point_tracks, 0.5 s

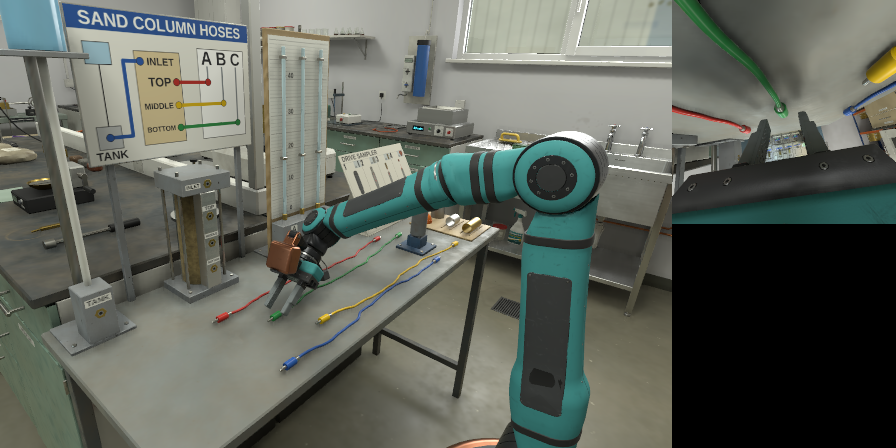R -135 191 942, -46 81 -37, 82 23 -52, 40. Base. Camera 1371, 4 -93 -36
0: (302.1, 261.6, 0.986)
1: (267.2, 300.9, 0.957)
2: (286.6, 309.6, 0.927)
base: (0.000, 0.000, 0.000)

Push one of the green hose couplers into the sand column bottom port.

0: (302.5, 266.2, 0.991)
1: (267.8, 305.4, 0.963)
2: (286.9, 314.3, 0.931)
